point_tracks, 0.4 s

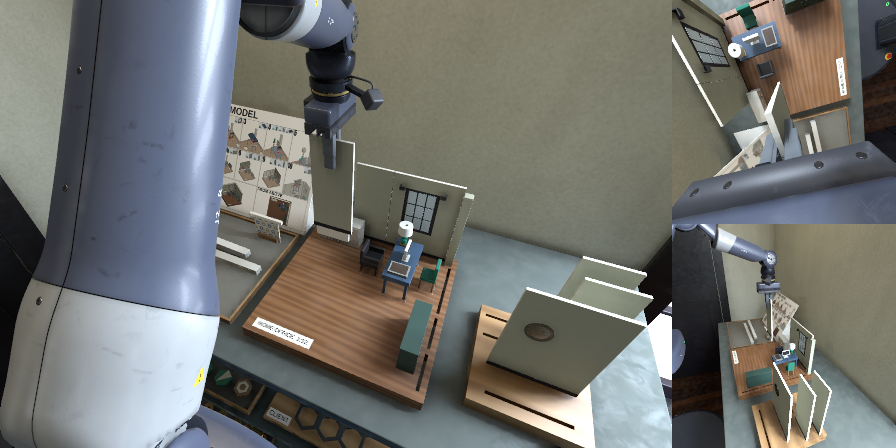R -8 -119 664, 0 76 66, -41 60 -69, 5. Base. Camera 660, 1 -76 -65
0: (330.2, 95.4, 0.585)
1: (333.7, 155.9, 0.672)
2: (328.1, 162.4, 0.655)
base: (0.000, 0.000, 0.000)

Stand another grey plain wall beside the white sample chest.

0: (317.9, 83.3, 0.640)
1: (322.8, 140.0, 0.728)
2: (318.4, 144.8, 0.715)
